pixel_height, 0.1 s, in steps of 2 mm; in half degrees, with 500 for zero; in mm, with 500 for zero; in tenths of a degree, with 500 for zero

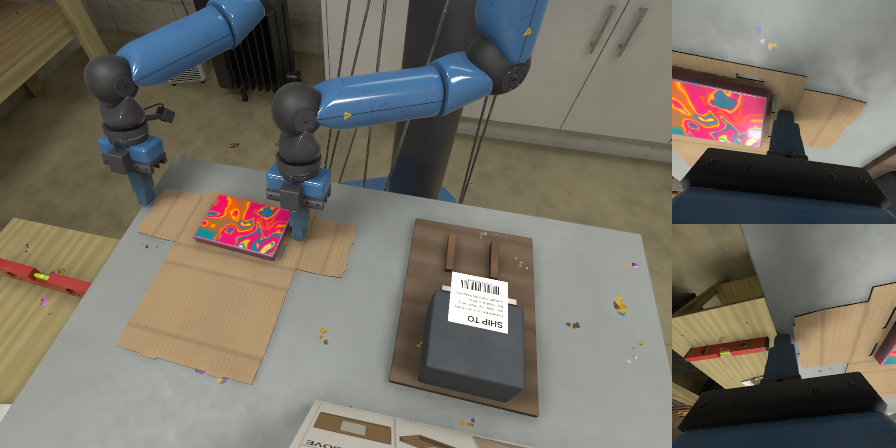R -380 590 496, -10 96 -24, 96 3 -28, 0. L -81 587 408, -7 96 -25, 96 0 -27, 0. Base. Camera 1385, -2 81 58, 100 3 0

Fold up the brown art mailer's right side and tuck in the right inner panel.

R147198397500500500500 L300233394501500499501 B500500500
